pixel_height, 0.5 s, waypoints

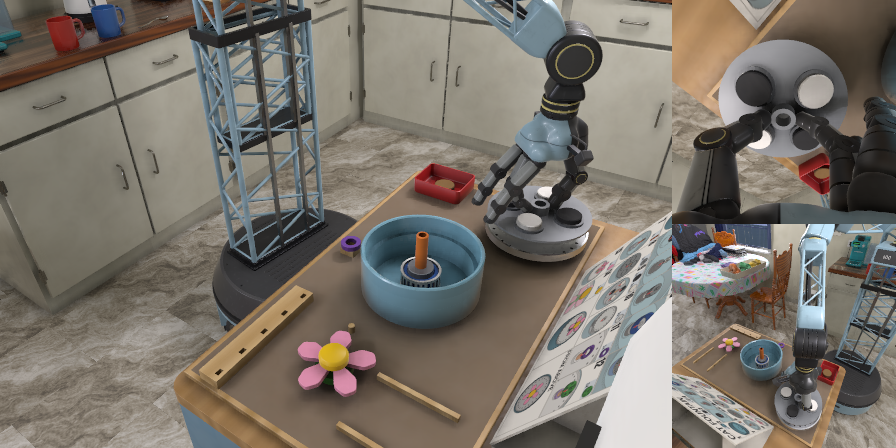R 356 573 864, 0 100 0, -99 0 -16, 30, tips 0 -29 176, 30 109 169, 0 25 178, -30 108 169. Camera 666, -2 58 82, 100 4 0

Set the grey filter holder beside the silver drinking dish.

R538208073500500500485t500502500i500500500m500495498r500501500
